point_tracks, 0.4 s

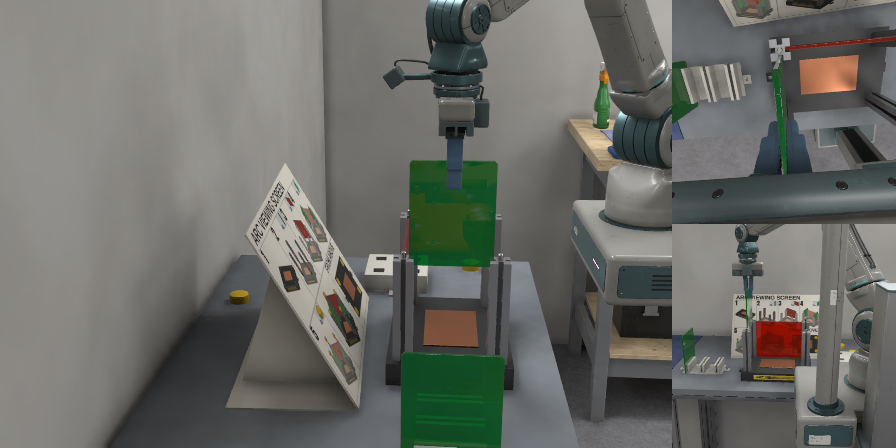R 167 -63 1219, 2 95 30, 12 -30 95, 4. Base. Camera 619, -2 -96 -30
0: (455.4, 93.8, 1.183)
1: (453.3, 180.6, 1.207)
2: (453.1, 176.3, 1.231)
base: (0.000, 0.000, 0.000)

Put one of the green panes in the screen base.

0: (455.8, 101.6, 1.187)
1: (453.7, 187.6, 1.213)
2: (453.5, 184.0, 1.232)
